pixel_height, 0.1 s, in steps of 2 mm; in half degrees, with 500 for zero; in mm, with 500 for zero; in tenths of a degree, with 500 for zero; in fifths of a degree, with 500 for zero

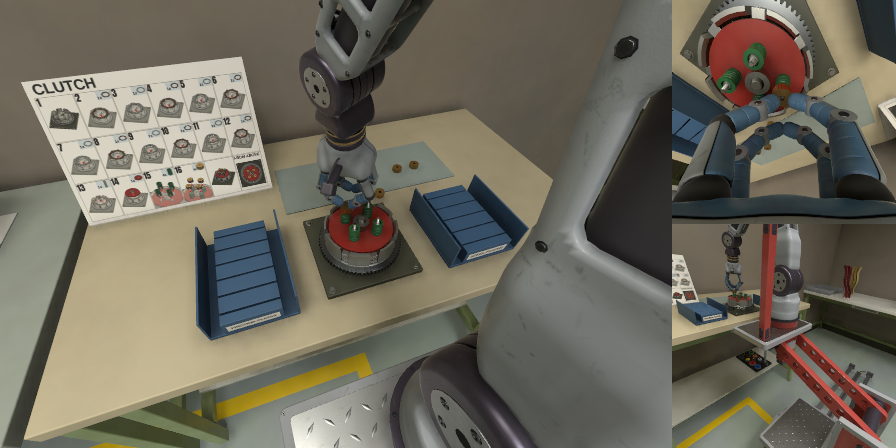R 24 388 412, 7 97 21, -95 0 32, 8, tips 18 -12 145, 18 12 145, -18 4 143, -18 -7 143. Base. Head -19 49. Camera 1374, 0 76 65, 100 0 0

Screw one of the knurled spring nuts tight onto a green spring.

R351197490500554500492t500507497i500487494m500493497r500507497 B500500500
